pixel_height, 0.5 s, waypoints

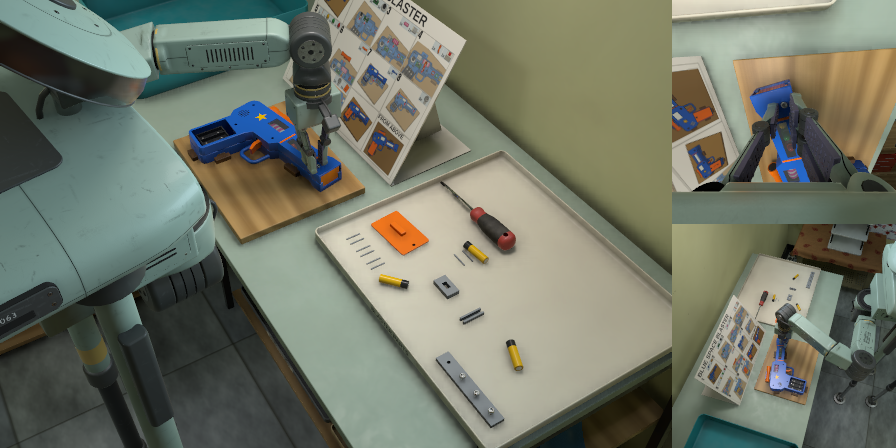R -61 927 1098, -1 100 0, -90 0 -44, 14. Base. Camera 1004, -2 71 71, 100 3 0

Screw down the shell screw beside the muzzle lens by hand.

R313159076500366499500
